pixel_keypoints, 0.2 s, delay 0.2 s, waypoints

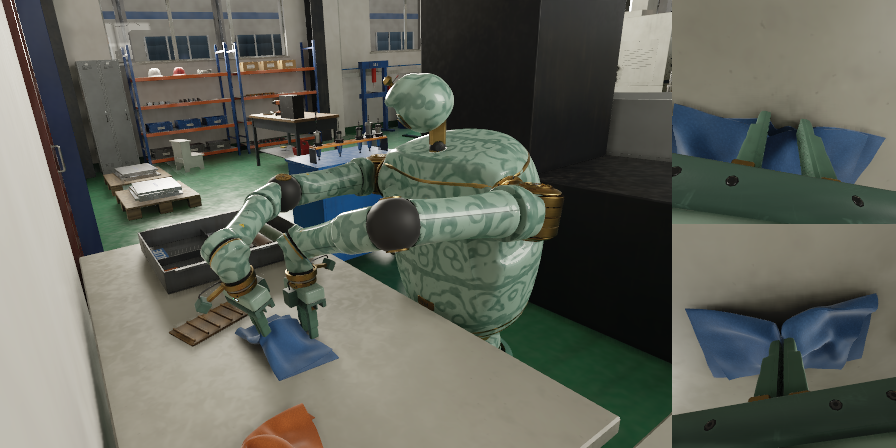R -157 226 954, 27 82 50, -70 -19 68, 2. L -62 243 1021, 10 95 31, 53 21 -82, 30. Base. Camera 570, -7 -94 -32

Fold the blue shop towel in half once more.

R407592500429656502425653497 L467588496478664500470652495 B500500500
